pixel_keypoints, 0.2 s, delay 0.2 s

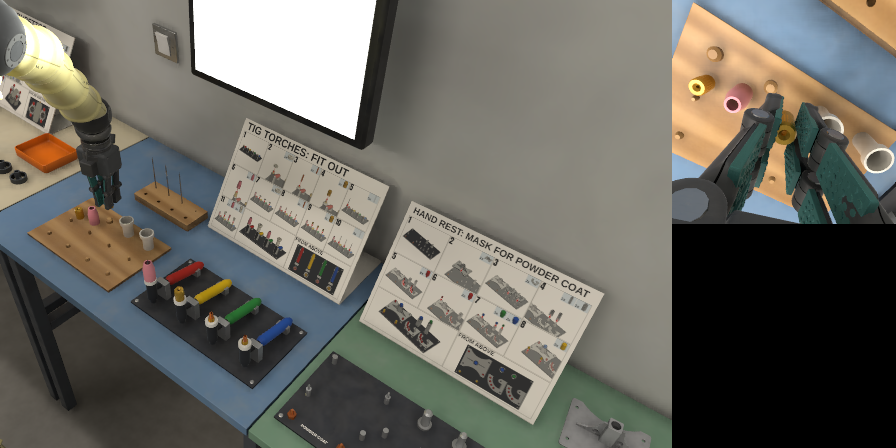R -556 -65 1422, -9 75 65, 93 29 -21, 14. Base. Camera 1026, 10 -76 -64

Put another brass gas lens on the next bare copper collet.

R274394450278455453286460453 B500500500
